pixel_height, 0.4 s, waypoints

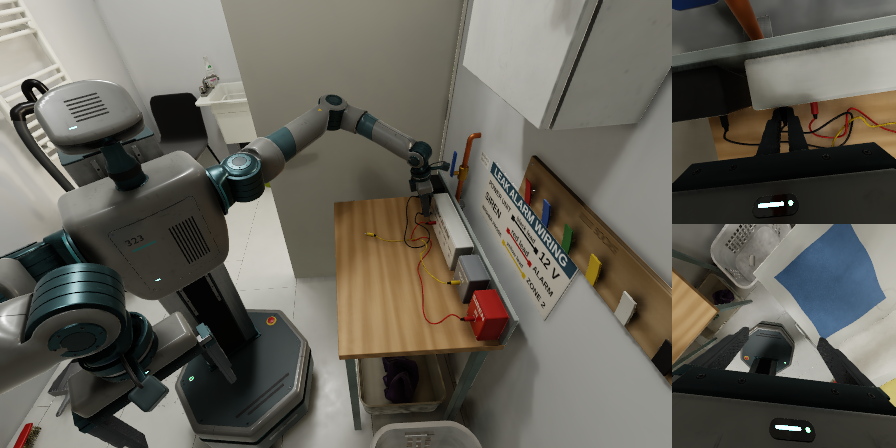R -268 499 171, 0 100 0, -76 0 -65, 128. L 285 794 936, 20 98 0, 2 0 -100, 12. Base. Camera 848, -5 66 75, 100 8 0

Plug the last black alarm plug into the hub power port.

R186404349 L428211053500500499488 B500500500
